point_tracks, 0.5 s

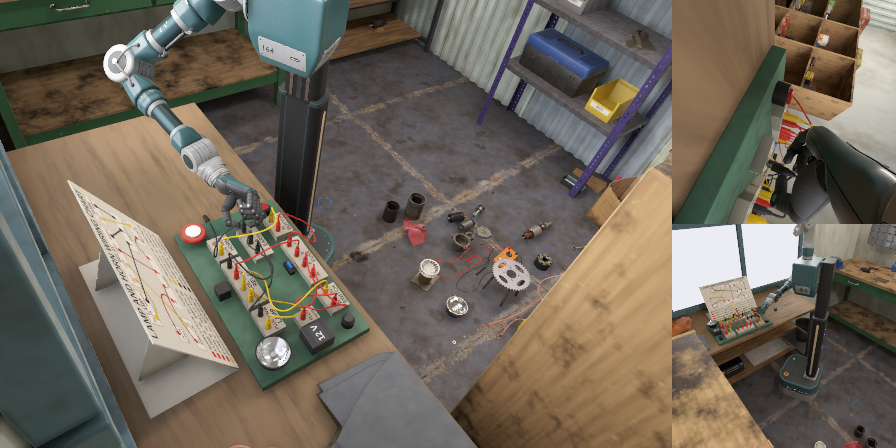R -226 12 1224, 8 95 -31, 99 -4 14, 8, tips 18 30 106, 18 63 108, 7 43 74, -10 40 66, -21 40 59. Base. Camera 1791, 14 -66 -74
0: (242.1, 183.0, 1.261)
1: (237.6, 228.2, 1.222)
2: (249.1, 227.7, 1.226)
3: (0.018, 0.030, 0.106)
4: (0.018, 0.063, 0.108)
5: (0.007, 0.043, 0.074)
6: (-0.010, 0.040, 0.066)
7: (-0.021, 0.040, 0.059)
base: (0.000, 0.000, 0.000)

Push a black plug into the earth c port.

0: (243.2, 183.3, 1.251)
1: (238.8, 229.7, 1.220)
2: (250.5, 229.3, 1.225)
4: (0.018, 0.063, 0.107)
7: (-0.021, 0.039, 0.060)
